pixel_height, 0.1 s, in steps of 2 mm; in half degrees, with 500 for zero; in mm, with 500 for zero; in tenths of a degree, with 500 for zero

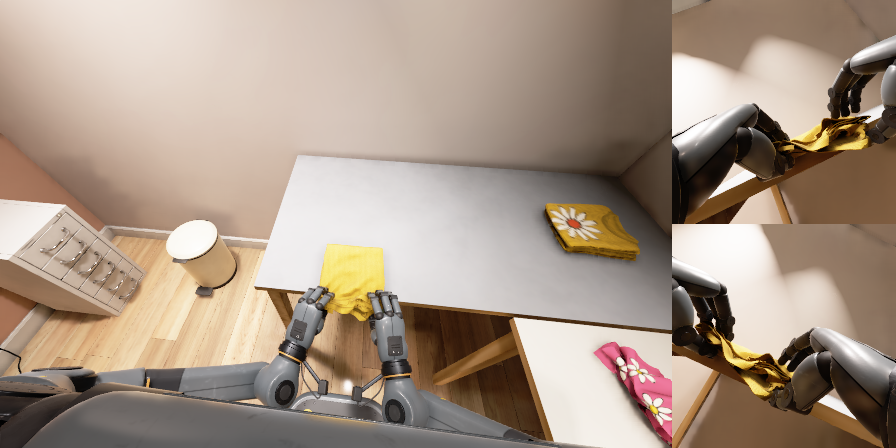R 94 637 243, -18 52 83, 9 -84 54, 40, tips 17 19 123, 26 75 125, 6 75 124, -15 75 121. L -20 636 261, 41 53 74, -8 83 -55, 4, tips 17 -36 122, 24 -56 125, 6 -58 125, -13 -51 121. Base. Camera 1431, 0 78 63, 100 0 0

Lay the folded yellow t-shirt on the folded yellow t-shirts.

R372304396500500500503t500498500i500502500m500501500r500502500 L327299397500500500496t501487495i499511496m500506497r500501500 B500500500
